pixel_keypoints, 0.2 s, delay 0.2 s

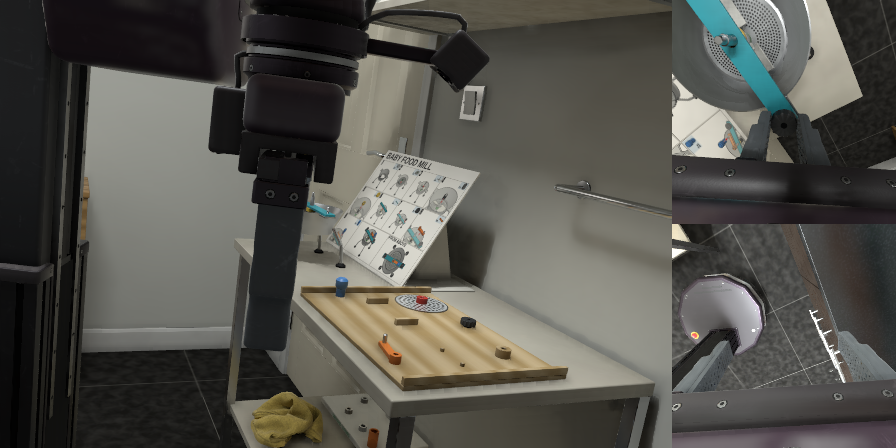R -36 39 370, -13 97 18, 3 19 -98, 110. L -91 -91 1531, -13 98 18, -97 -16 19, 26. Base. Camera 360, 13 -97 -18

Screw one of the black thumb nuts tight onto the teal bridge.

R463290500 L467375501454446501469450501 B500500500
